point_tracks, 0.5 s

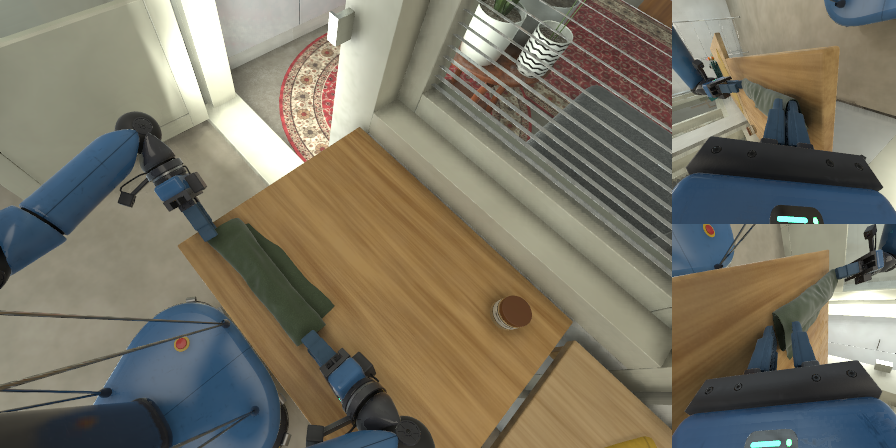R -39 218 612, -60 -36 72, -27 -75 -60, 24. L -256 17 686, 49 83 26, -15 -21 97, 7. Base. Camera 679, 9 -43 -90
0: (355.8, 391.7, 0.526)
1: (316.9, 350.3, 0.626)
2: (309.4, 337.3, 0.599)
10: (172.0, 180.0, 0.655)
11: (209.7, 229.8, 0.699)
12: (206.9, 233.0, 0.673)
base: (0.000, 0.000, 0.000)

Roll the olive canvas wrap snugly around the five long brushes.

10: (169.9, 178.2, 0.654)
11: (208.5, 227.6, 0.704)
12: (204.6, 231.9, 0.665)
